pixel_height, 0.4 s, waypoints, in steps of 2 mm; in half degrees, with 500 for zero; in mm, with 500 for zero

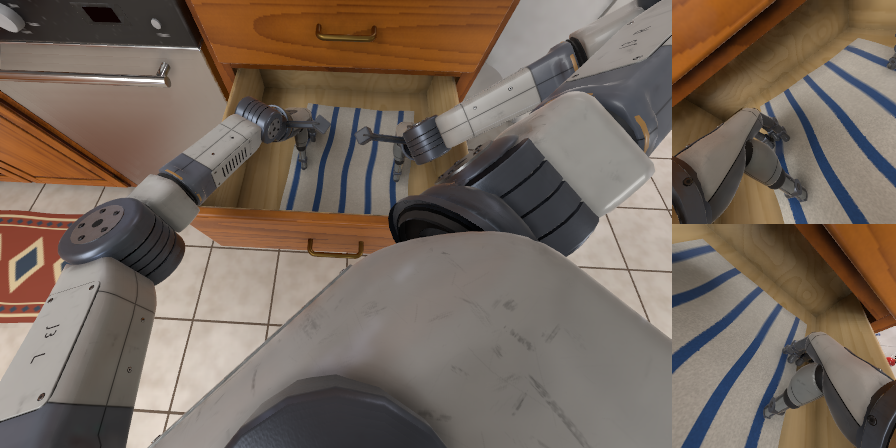R 155 497 378, 4 100 3, 17 -3 99, 81, tips 13 -5 125, 21 97 127, 4 85 125, -12 87 122, -27 96 107. L -69 496 419, 14 99 3, -17 5 -98, 73, tips 15 13 123, 21 -69 125, 4 -81 125, -12 -71 122, -28 -74 109. Camera 1051, 0 93 38, 100 0 0

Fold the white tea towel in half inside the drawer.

R397159276500500500438t503545497i499481501m500489498r500500500l500493503 L308145276500500500491t500498500i500508500m500508500r500508500l500508500
